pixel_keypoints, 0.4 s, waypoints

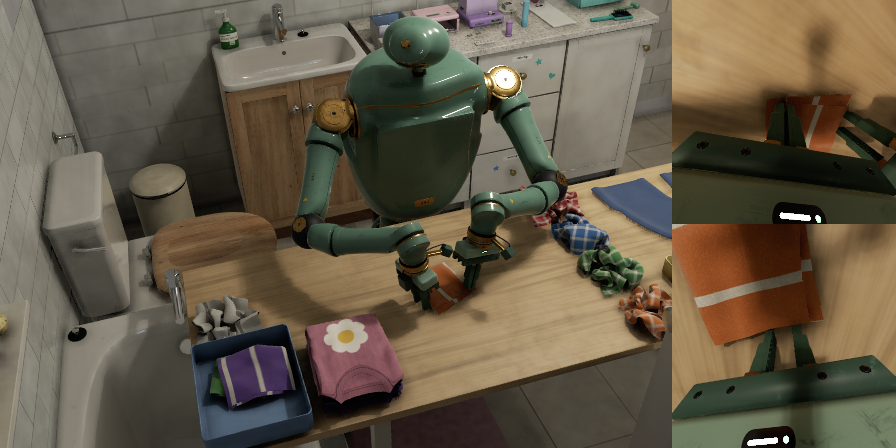R 214 191 1728, 21 74 64, 52 47 -71, 24. L 337 150 1750, -12 88 46, -88 13 -46, 2. Base. Camera 1243, -7 -78 -62

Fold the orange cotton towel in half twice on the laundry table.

R578564501578606502590622499 L647523506629586500638585503 B500500500
